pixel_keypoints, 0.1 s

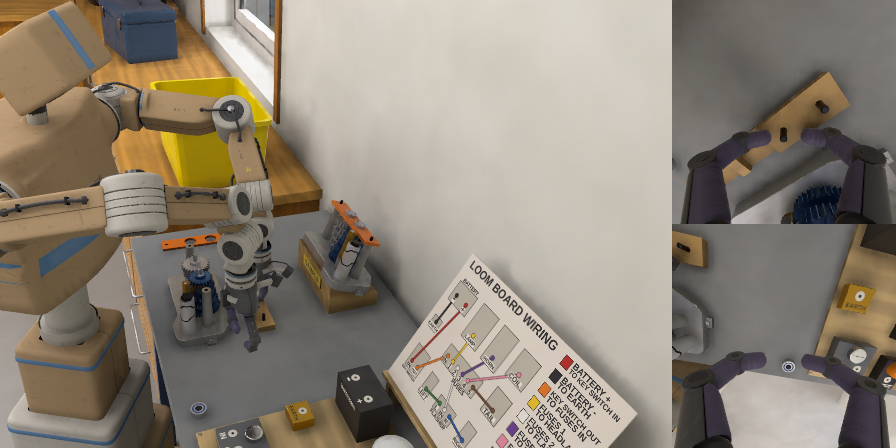R -187 233 1274, -6 85 52, 52 47 -71, 36, tips 0 -27 130, 0 26 131. L -191 201 1562, -7 86 51, -26 48 -84, 30, tips 0 26 130, 0 -21 130. Base. Camera 1865, 7 -86 -51

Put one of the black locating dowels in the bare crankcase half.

R405600500400659500412684500t500500500i500501500 L422561500419629502425613498t500501500i500504501 B500500500
